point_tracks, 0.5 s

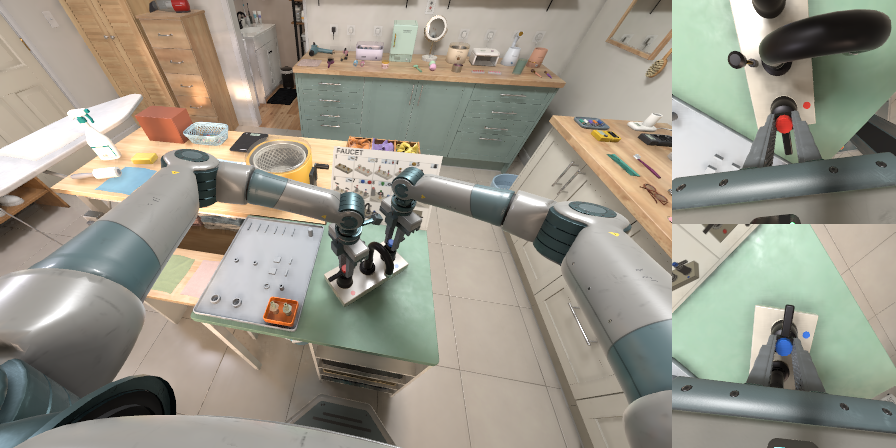R 191 67 829, 0 67 74, 55 62 -56, 25. L 32 142 761, 0 67 74, 55 62 -56, 25. Base. Head 10 48. Camera 776, 0 -67 -75
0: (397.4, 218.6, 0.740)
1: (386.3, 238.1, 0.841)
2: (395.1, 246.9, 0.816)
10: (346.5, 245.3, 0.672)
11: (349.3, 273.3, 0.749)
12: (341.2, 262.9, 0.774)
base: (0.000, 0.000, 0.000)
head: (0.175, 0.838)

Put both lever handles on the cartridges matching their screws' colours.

0: (397.3, 220.0, 0.744)
1: (388.6, 241.6, 0.839)
2: (392.6, 245.5, 0.828)
10: (346.5, 246.9, 0.676)
11: (347.0, 271.7, 0.760)
12: (343.4, 267.1, 0.771)
